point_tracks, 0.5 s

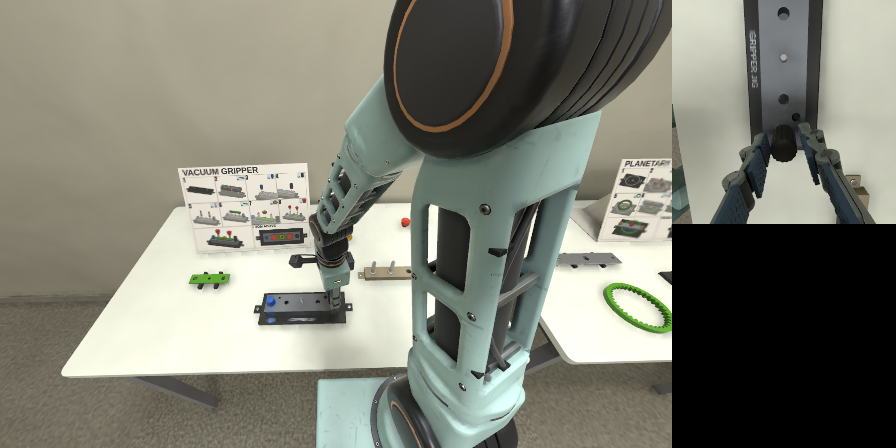R -10 199 645, 0 70 71, -28 -68 67, 35. Base. Camera 675, 0 -70 -71
0: (330.8, 270.7, 0.559)
1: (334.2, 303.8, 0.626)
2: (328.8, 286.0, 0.663)
base: (0.000, 0.000, 0.000)

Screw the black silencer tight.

0: (330.7, 270.7, 0.559)
1: (340.5, 298.5, 0.637)
2: (322.3, 290.9, 0.653)
